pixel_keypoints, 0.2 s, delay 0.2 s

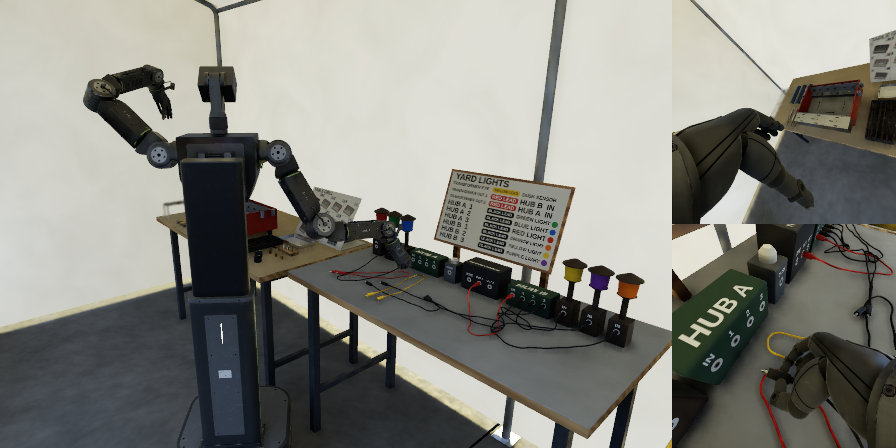R 290 179 1914, 12 65 75, 62 54 -57, 3, tips 14 27 90, 17 47 92, 6 38 53, -8 36 48, -18 35 43. L -752 -475 2000, 0 96 28, 6 28 -96, 81, tips 13 10 103, 18 -89 104, 3 -90 105, -11 -90 102, -24 -88 86. Base. Camera 1570, 0 -96 -28

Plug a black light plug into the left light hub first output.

R574536505574560503576563507t501507497i500493496m500500500r500500500l500500500 L328297500328340500334338500 B500500500
